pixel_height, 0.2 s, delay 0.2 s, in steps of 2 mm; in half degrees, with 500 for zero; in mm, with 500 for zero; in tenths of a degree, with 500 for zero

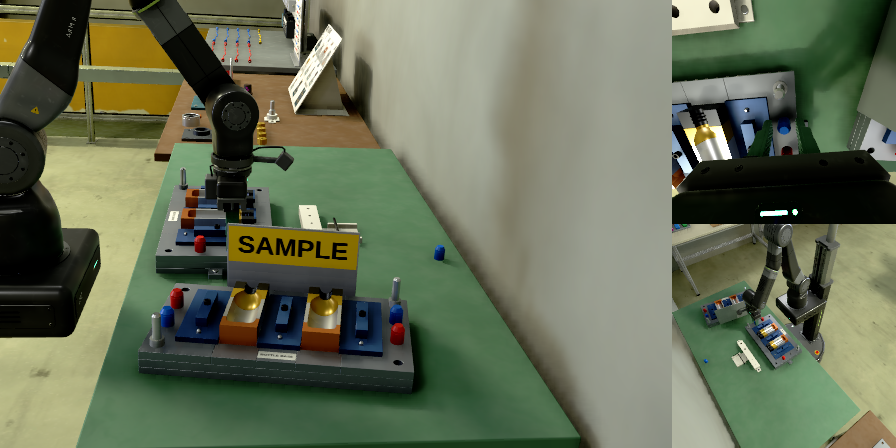R -147 495 1141, 1 100 0, 11 0 -99, 33. Base. Camera 1412, 2 37 93, 100 -6 0

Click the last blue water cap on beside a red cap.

R232231466500500500504 B500500500
